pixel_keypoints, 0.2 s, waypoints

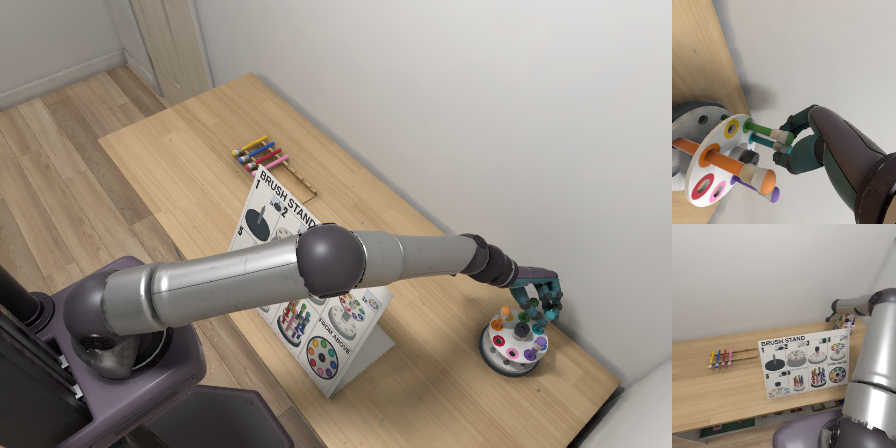R 425 185 958, 49 87 7, 77 -47 44, 14, tips 14 31 125, 24 60 125, 6 61 125, -10 43 56, -22 42 51. Base. Camera 1836, 0 -62 -79

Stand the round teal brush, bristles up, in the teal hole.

R682555494703641492714624496t500497500i500504500m500504500r500500500l501499501 B500500500
